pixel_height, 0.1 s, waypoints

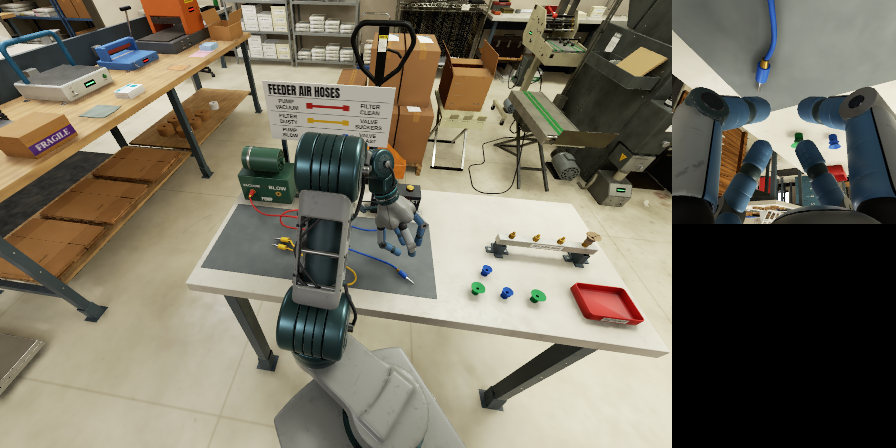R 201 600 490, 42 87 -25, 90 -35 27, 40, tips 0 -30 158, 30 0 158, 0 29 157, -29 0 157. Base. Head -27 46. Camera 707, 0 72 69, 100 0 0

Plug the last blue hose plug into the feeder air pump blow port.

R404252095501523502499i501500500m500499500r500500500 B500500500 E501500
